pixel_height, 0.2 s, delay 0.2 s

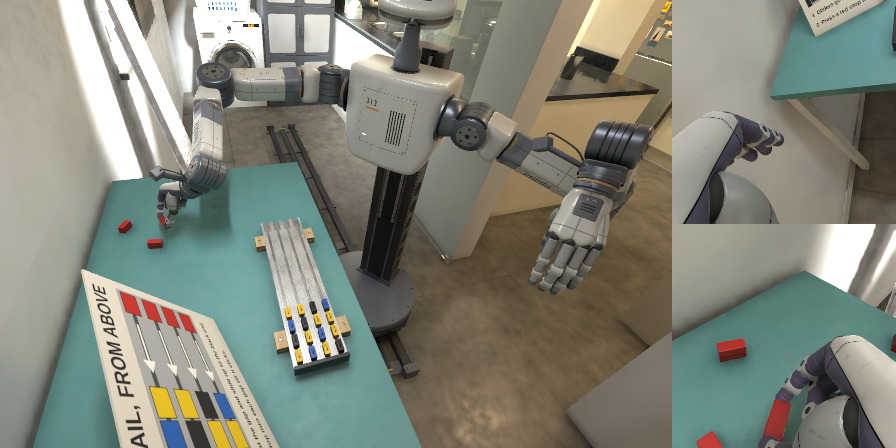R -424 612 686, -36 88 -30, -65 0 76, 16, tips 15 24 124, 16 67 125, 7 43 67, -10 40 60, -21 39 54. L 405 422 413, 0 100 0, 54 0 84, 96, tips 15 12 123, 21 -106 124, 4 -106 125, -13 -107 122, -28 -104 102. Base. Camera 663, 4 66 75, 100 -7 0

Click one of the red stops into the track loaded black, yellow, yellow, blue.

R194209081500511500485t502519494i502482494m500500497r500501498l500501498 L541259241 B500500500
